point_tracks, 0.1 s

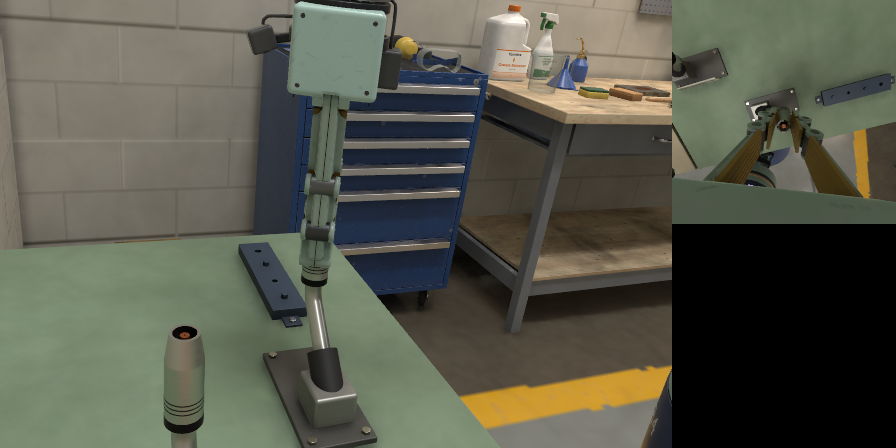R -20 15 670, -11 91 39, 4 -39 92, 28. Camera 461, 11 -91 -39
0: (328.2, 128.7, 0.623)
1: (315.3, 245.9, 0.648)
2: (318.2, 227.9, 0.692)

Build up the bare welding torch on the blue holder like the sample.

0: (328.2, 128.7, 0.623)
1: (314.7, 249.6, 0.640)
2: (318.7, 224.7, 0.700)
